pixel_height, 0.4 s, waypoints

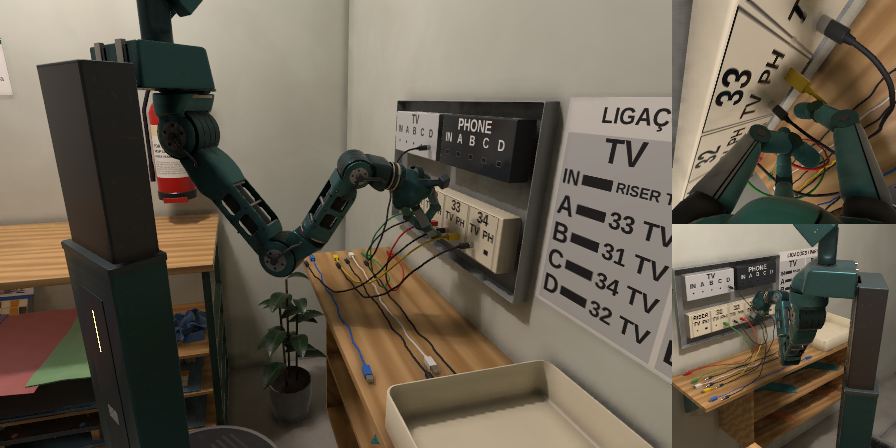R 229 274 852, 59 79 16, -77 61 -21, 33, tips 0 29 107, 19 11 151, -19 11 151. Base. Camera 493, 0 30 95, 100 -1 0

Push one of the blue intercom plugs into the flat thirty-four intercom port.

R434225222500499497497t500500498i499499500m502499502 B500500500
